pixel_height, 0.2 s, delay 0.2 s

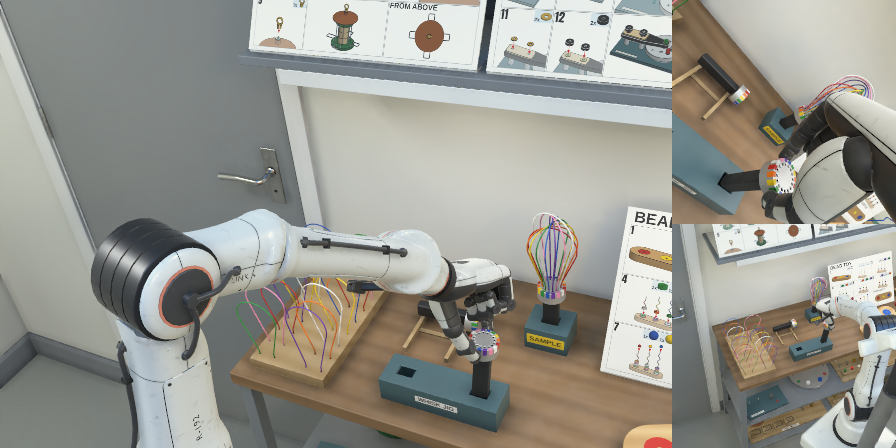R 104 943 968, 25 96 -13, 47 0 88, 26, tips 21 34 176, 21 99 178, 9 64 89, -14 61 80, -31 59 72. Base. Camera 1098, -8 57 81, 99 14 0

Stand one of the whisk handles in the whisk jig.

R476340149500500500485t501512498i502488497m500500500r500500500l501500501 B500500500
